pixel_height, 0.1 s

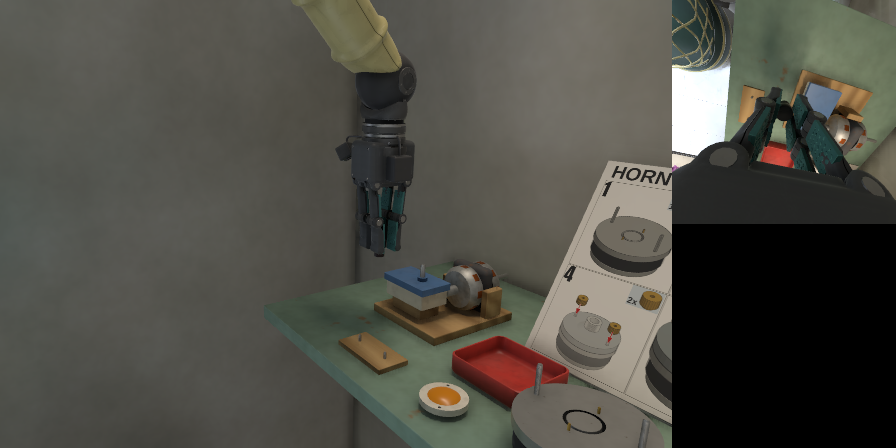R 68 222 757, -1 100 0, 85 1 53, 17. Camera 367, 0 26 97, 100 0 0

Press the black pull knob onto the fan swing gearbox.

R410236144500500499492
